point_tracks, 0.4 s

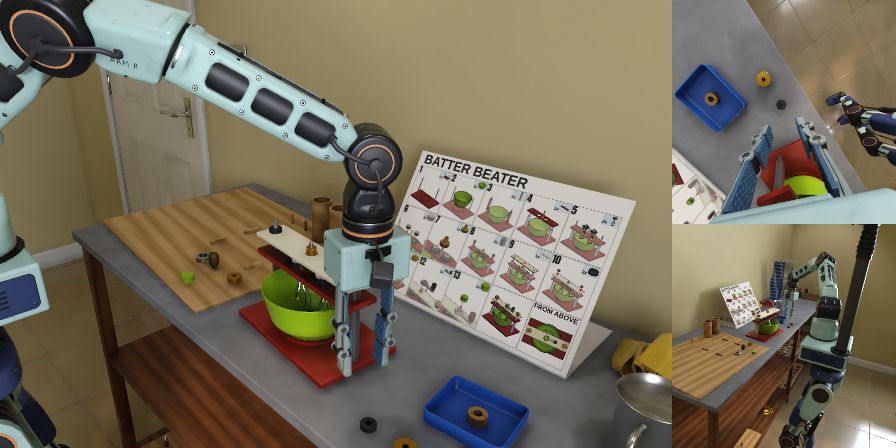R 37 178 730, -1 92 40, -91 15 -37, 42. Base. Camera 559, 0 -92 -39
0: (364.9, 275.6, 0.682)
1: (382.3, 347.0, 0.742)
2: (341.5, 358.1, 0.718)
base: (0.000, 0.000, 0.000)

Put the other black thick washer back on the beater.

0: (371.4, 328.4, 0.689)
1: (386.0, 391.7, 0.754)
2: (351.4, 410.8, 0.720)
